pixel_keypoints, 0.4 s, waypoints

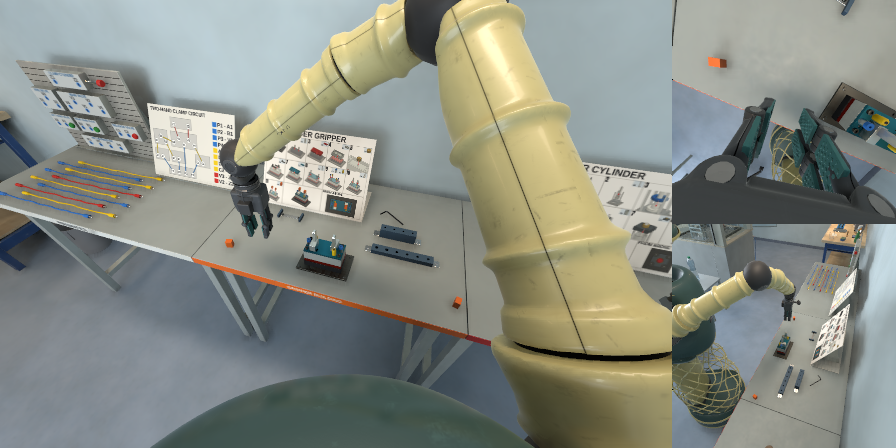R -225 10 773, 0 71 70, 99 10 -10, 35. Base. Head -6 45. Camera 706, 0 -70 -71

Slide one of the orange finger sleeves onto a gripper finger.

R374478597377519584396520592 B500500500
